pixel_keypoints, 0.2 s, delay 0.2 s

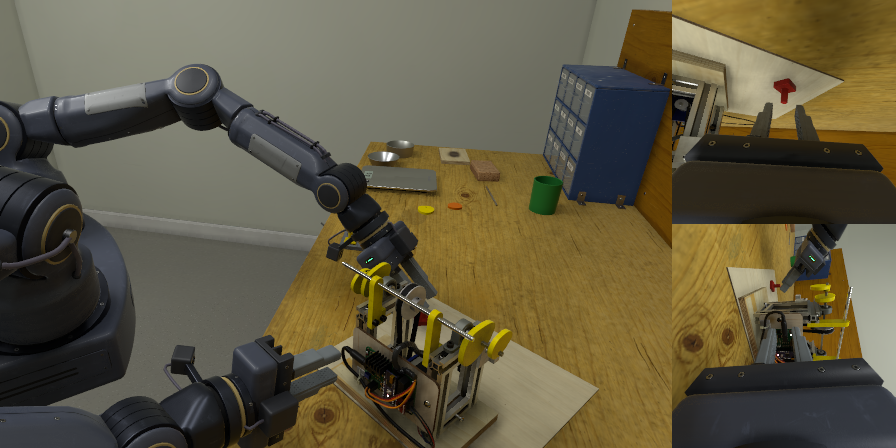R -11 172 565, 74 -12 66, 14 -93 -33, 22. L 143 119 756, 61 79 1, 49 -38 79, 32. Camera 1308, 1 -90 -44

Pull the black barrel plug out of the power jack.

R424756529502724526507682527 L510461474565535489545568458
